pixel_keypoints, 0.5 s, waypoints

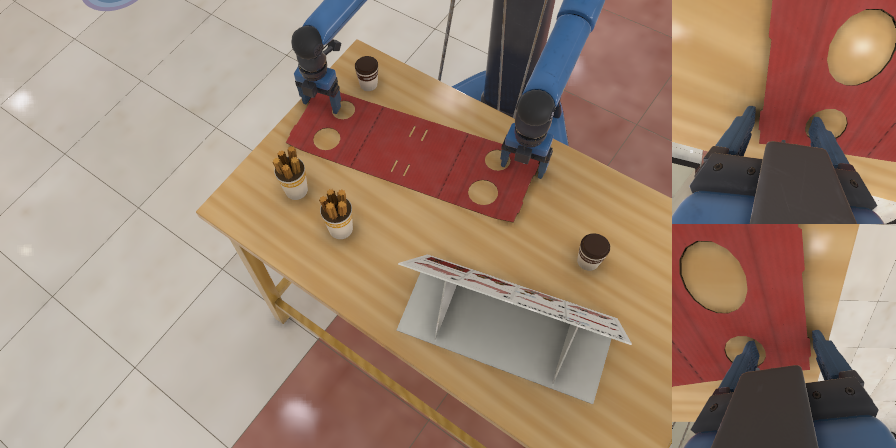R -38 -316 1794, 12 47 88, -89 -33 30, 78. L 444 -138 1635, 12 46 88, -89 -33 30, 78. Camera 1436, -12 -47 -88

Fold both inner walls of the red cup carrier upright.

R482271500503323501473309500 L688366502662400502702420502
